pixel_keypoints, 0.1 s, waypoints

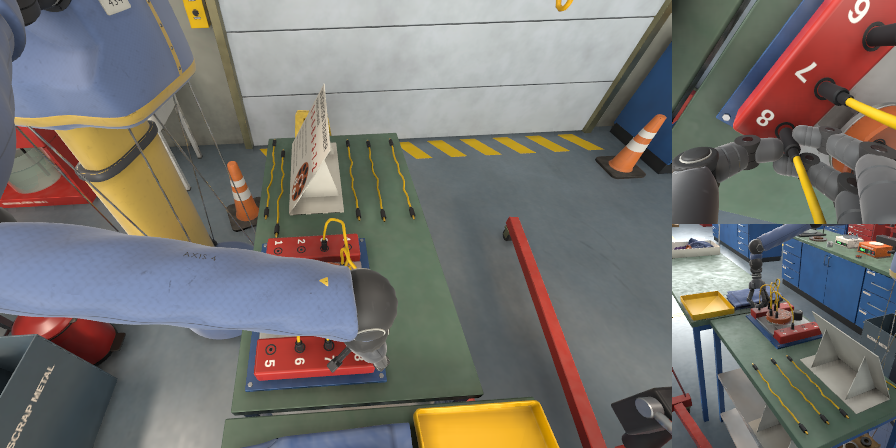R 57 269 728, 6 42 91, -65 -67 35, 0, tips 0 -11 159, 15 18 164, -15 0 157. Base. Camera 808, -1 -66 -75

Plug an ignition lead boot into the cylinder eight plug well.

R525667517527680514521669514t500517488i500475486m500493495 B500500500
